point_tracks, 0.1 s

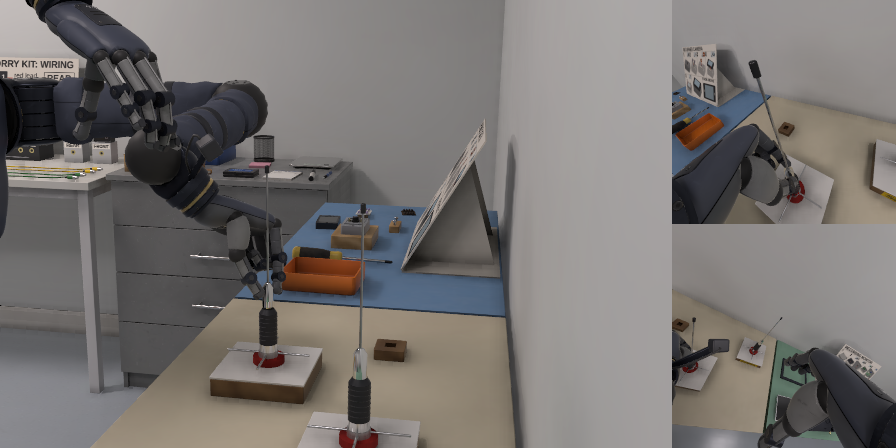R -223 -96 837, -1 97 23, 89 11 -43, 96, tips 15 -12 123, 21 106 124, 4 106 125, -13 107 122, -28 104 102. L -87 80 1041, 28 95 -11, -76 15 -63, 6, tips 15 -29 125, 16 -56 126, 6 -43 74, -10 -40 66, -22 -39 60. Camera 450, 1 -97 -23
0: (116.9, 13.9, 0.809)
1: (81.0, 128.4, 0.862)
2: (167.0, 135.6, 0.812)
3: (0.015, -0.012, 0.123)
4: (0.021, 0.106, 0.124)
5: (0.004, 0.106, 0.125)
6: (-0.013, 0.107, 0.122)
7: (-0.028, 0.104, 0.102)
10: (243.8, 197.1, 1.055)
11: (259.9, 286.3, 1.033)
12: (276.3, 282.4, 1.049)
13: (0.015, -0.029, 0.125)
14: (0.016, -0.056, 0.126)
15: (0.006, -0.043, 0.074)
16: (-0.010, -0.040, 0.066)
17: (-0.022, -0.039, 0.060)

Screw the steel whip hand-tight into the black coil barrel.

0: (116.7, 13.9, 0.809)
1: (80.8, 128.5, 0.862)
2: (166.8, 135.6, 0.812)
10: (246.5, 196.9, 1.057)
11: (261.2, 285.9, 1.035)
12: (274.4, 283.2, 1.046)
13: (0.016, -0.040, 0.123)
14: (0.017, -0.048, 0.123)
15: (0.006, -0.043, 0.073)
16: (-0.010, -0.041, 0.064)
17: (-0.021, -0.039, 0.059)
